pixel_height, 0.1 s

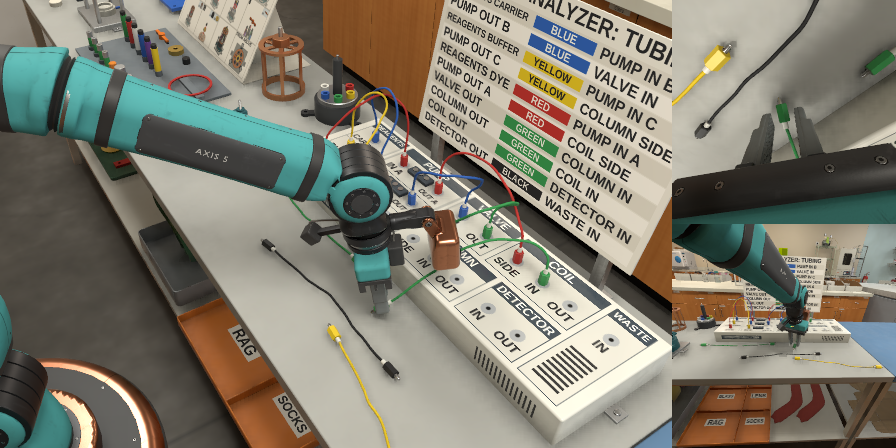R 72 735 685, 19 98 0, -1 0 100, 26. Camera 769, 0 65 76, 100 0 0

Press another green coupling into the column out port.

R380300027
